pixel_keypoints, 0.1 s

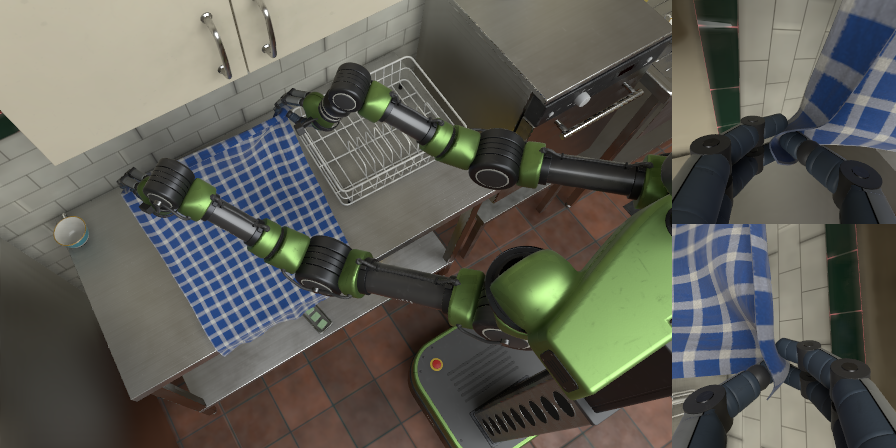R -123 -272 1276, -77 -21 60, -31 -69 -65, 0, tips 0 -6 145, 12 2 147, -12 2 147. L -452 -87 1205, -74 -26 62, 33 66 68, 0, tips 0 5 145, 12 -6 148, -12 -5 147. Camera 2360, -3 -41 -91

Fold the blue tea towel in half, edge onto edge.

R485332500t500520489i500483490m500482491 L324459500t500477487i500519490m500518491
